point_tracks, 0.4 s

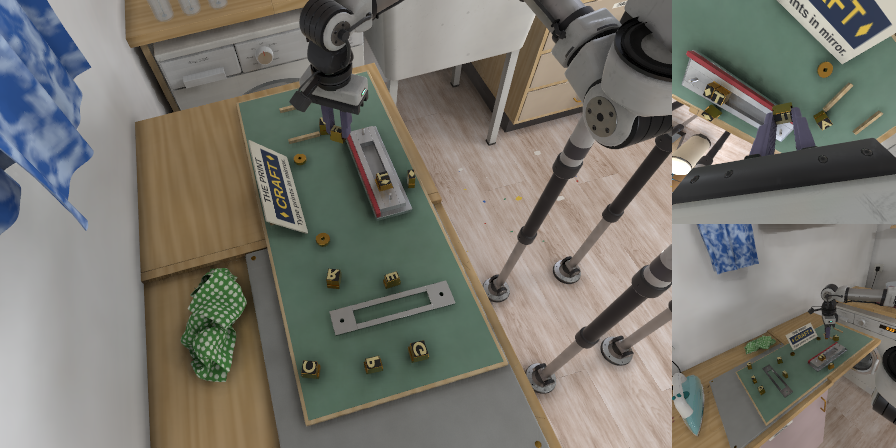R 5 -185 883, 8 53 84, -90 -32 29, 23. Base. Camera 1624, -8 -53 -84
0: (331.8, 77.3, 0.782)
1: (347.4, 130.0, 0.877)
2: (327.5, 124.4, 0.889)
base: (0.000, 0.000, 0.000)

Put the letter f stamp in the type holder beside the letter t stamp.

0: (345.4, 82.6, 0.771)
1: (359.4, 132.8, 0.870)
2: (339.3, 132.1, 0.875)
